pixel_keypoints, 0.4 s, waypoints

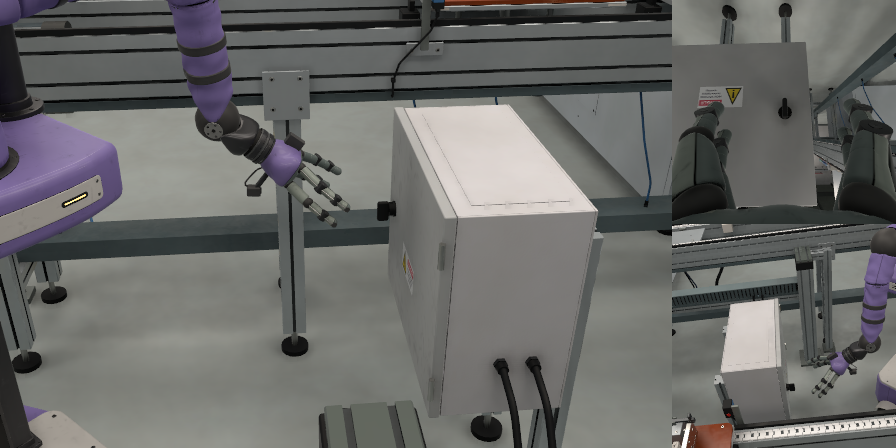R -6 -55 1379, 79 50 37, -10 -49 87, 126, tips 18 -74 147, 18 74 147, -18 74 147, -18 -74 147. Camera 1266, 0 -87 -49

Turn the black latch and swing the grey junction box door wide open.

R455414507511489513504442501t500513500i500487500m500487500r500513500
